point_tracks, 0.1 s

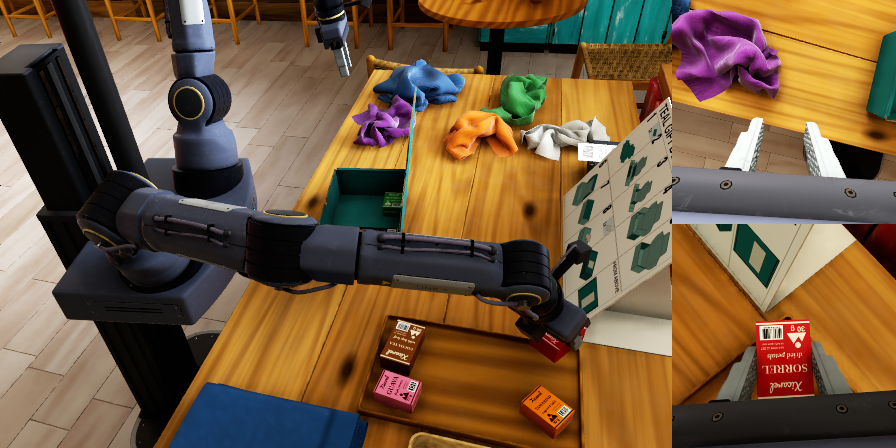R 350 170 878, 50 48 72, 60 42 -68, 49. L 23 -388 1382, 26 76 59, -13 63 -76, 40. Base. Camera 808, -9 -77 -63
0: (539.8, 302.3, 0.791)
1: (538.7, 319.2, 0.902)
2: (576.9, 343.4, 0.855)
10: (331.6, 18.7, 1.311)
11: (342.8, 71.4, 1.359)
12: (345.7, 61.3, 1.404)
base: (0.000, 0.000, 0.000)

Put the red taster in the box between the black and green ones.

0: (540.5, 302.6, 0.791)
1: (541.7, 320.9, 0.898)
2: (575.2, 342.0, 0.857)
10: (331.7, 18.7, 1.311)
11: (343.0, 71.4, 1.359)
12: (345.8, 61.3, 1.404)
